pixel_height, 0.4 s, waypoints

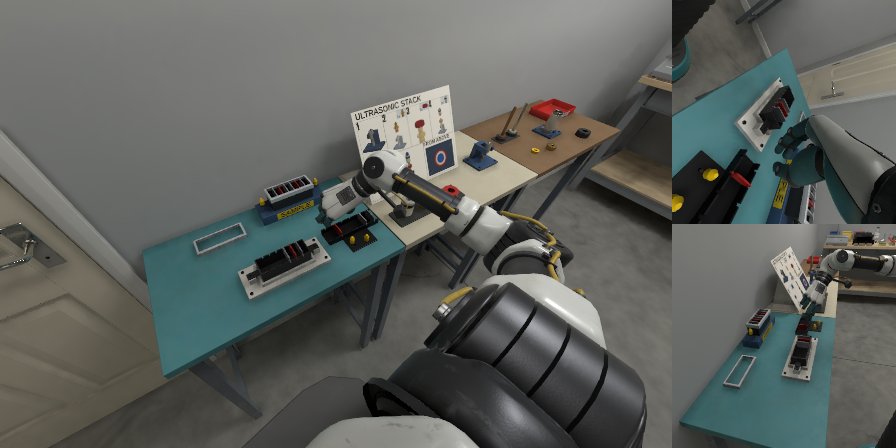R -14 550 527, -27 88 39, -82 0 -57, 10, tips 15 34 125, 24 59 125, 6 60 125, -10 40 64, -22 40 57. Base. Head -41 47. Camera 653, 0 73 68, 100 0 0

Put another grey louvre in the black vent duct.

R360208074500505499499t500500500i500499500m500500500r500500501l501499502 B500500500
